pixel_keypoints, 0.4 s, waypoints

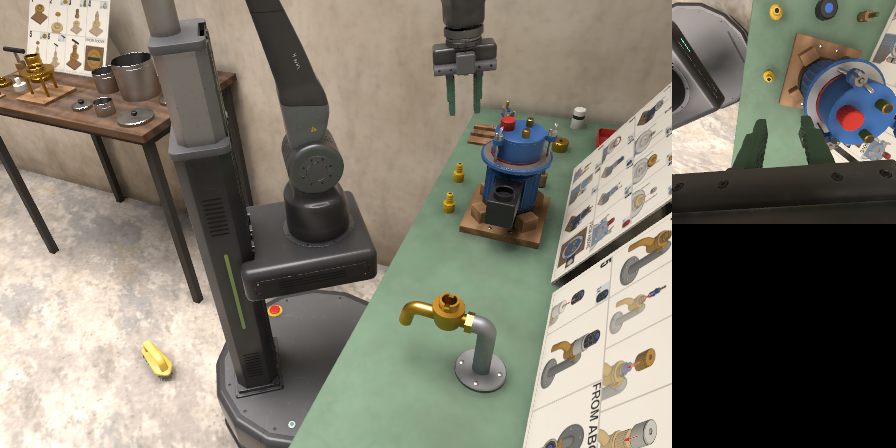R 249 -226 999, 15 83 54, 98 -6 -18, 35. Base. Camera 1459, -6 -79 -61

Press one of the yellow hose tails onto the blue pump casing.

R610313577606404550626390578 B500500500
